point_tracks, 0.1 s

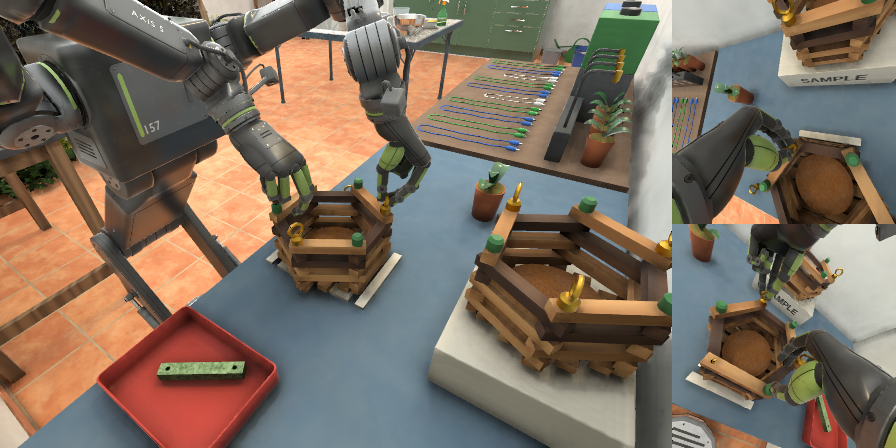R -82 -38 592, 2 78 62, 83 33 -44, 34, tips 15 22 124, 24 71 126, 7 72 126, -10 40 66, -21 39 60. L 87 -48 591, -31 76 57, -95 -19 -26, 1, tips 15 -39 124, 24 -54 125, 6 -55 125, -10 -40 61, -21 -40 55. Base. Camera 482, -3 -78 -62
0: (277.6, 132.9, 0.518)
1: (274.0, 195.4, 0.604)
2: (298.7, 205.1, 0.580)
3: (0.015, 0.022, 0.124)
4: (0.024, 0.071, 0.126)
5: (0.007, 0.072, 0.126)
6: (-0.010, 0.040, 0.066)
7: (-0.021, 0.039, 0.060)
10: (418.6, 129.1, 0.523)
11: (381.0, 193.2, 0.588)
12: (392.4, 195.8, 0.594)
13: (0.015, -0.039, 0.124)
14: (0.024, -0.054, 0.125)
15: (0.006, -0.055, 0.125)
16: (-0.010, -0.040, 0.061)
17: (-0.021, -0.040, 0.055)
base: (0.000, 0.000, 0.000)

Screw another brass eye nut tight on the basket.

0: (277.5, 137.7, 0.523)
1: (274.0, 199.3, 0.609)
2: (298.6, 209.0, 0.585)
3: (0.018, 0.022, 0.125)
7: (-0.021, 0.040, 0.060)
10: (420.1, 135.0, 0.508)
11: (381.5, 192.1, 0.591)
12: (392.1, 197.5, 0.590)
13: (0.017, -0.057, 0.117)
14: (0.022, -0.046, 0.122)
15: (0.006, -0.047, 0.121)
16: (-0.010, -0.040, 0.059)
17: (-0.021, -0.039, 0.054)
